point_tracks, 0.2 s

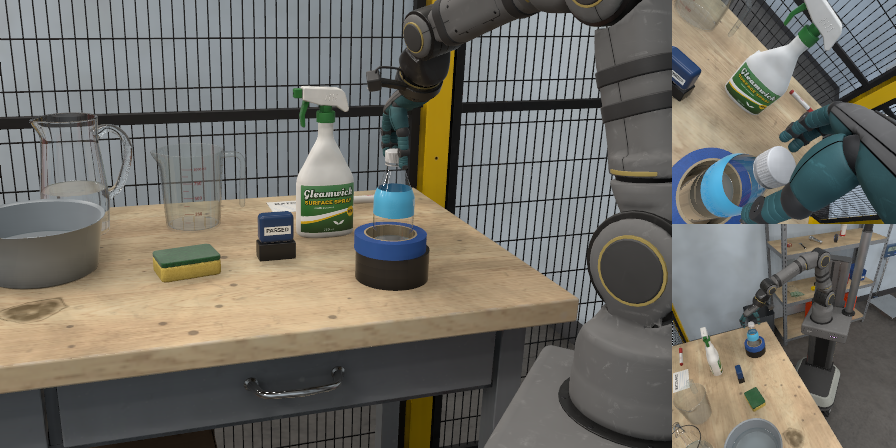R 91 -103 1103, -1 95 31, -20 -31 93, 65, tips 13 1 105, 17 78 106, 3 78 106. Camera 436, 1 -95 -31
0: (398.3, 73.4, 1.066)
1: (403.4, 160.9, 1.064)
2: (387.8, 148.4, 1.143)
3: (0.013, 0.001, 0.105)
4: (0.017, 0.078, 0.106)
5: (0.003, 0.078, 0.106)

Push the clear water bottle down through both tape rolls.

0: (398.4, 73.3, 1.066)
1: (403.5, 160.9, 1.063)
2: (387.7, 148.2, 1.143)
3: (0.013, 0.000, 0.105)
